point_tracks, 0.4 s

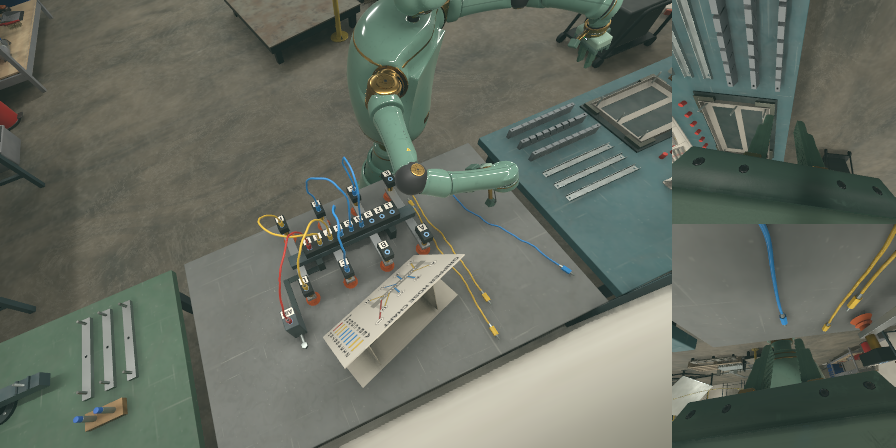R 436 -161 1157, -28 -11 95, -81 55 -18, 30. L 897 -589 1173, 36 39 85, -26 -83 50, 30. Base. Camera 1087, -13 -48 -87
0: (481.4, 176.7, 1.042)
1: (462.7, 174.1, 1.161)
2: (452.2, 181.4, 1.152)
10: (593.7, 30.1, 1.072)
11: (578.9, 56.0, 1.186)
12: (587.7, 64.0, 1.161)
base: (0.000, 0.000, 0.000)

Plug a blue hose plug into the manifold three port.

0: (477.7, 183.1, 1.072)
1: (459.3, 178.6, 1.190)
2: (449.0, 185.8, 1.181)
10: (595.0, 29.3, 1.073)
11: (581.1, 54.8, 1.186)
12: (589.8, 62.8, 1.162)
